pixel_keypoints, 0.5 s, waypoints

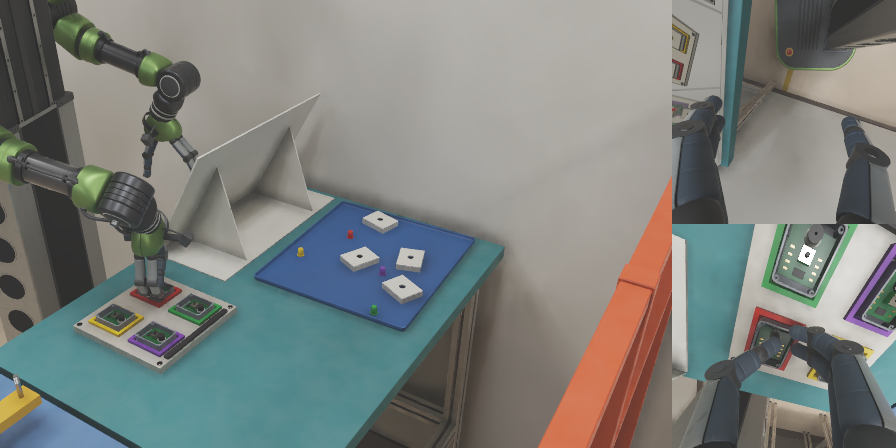R -340 117 1360, 0 86 51, -10 50 -86, 9, tips 0 -11 143, 12 14 146, -12 15 147. L -383 -119 1688, 11 88 46, -93 -7 36, 126, tips 0 75 145, 12 -74 147, -12 -74 147. Base. Camera 1695, 1 -86 -50

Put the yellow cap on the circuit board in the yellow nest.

R312507493323581495317596491t500496503i500500500m500500500 L326352499312421499364425499 B500500500
